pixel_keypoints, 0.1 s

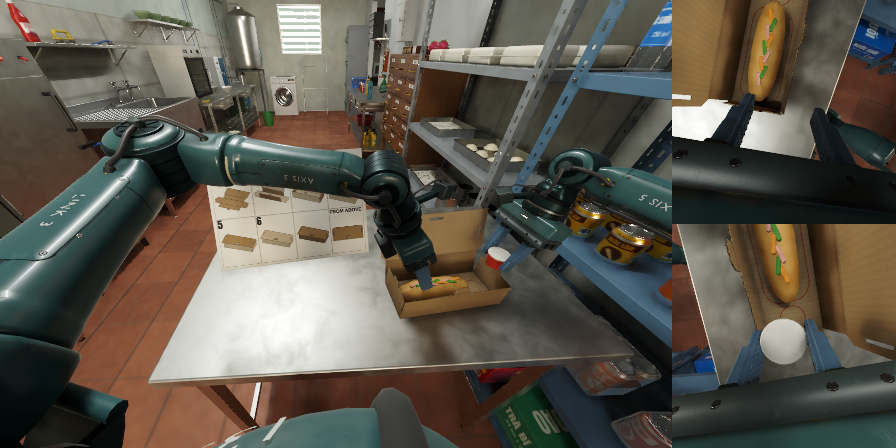R 357 73 494, -26 80 55, -16 -59 79, 44. L 152 83 422, 42 68 60, 17 59 -79, 62. Base. Camera 1297, 0 -80 -60

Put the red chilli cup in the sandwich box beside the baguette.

R695486521665565525647537513 B500500500
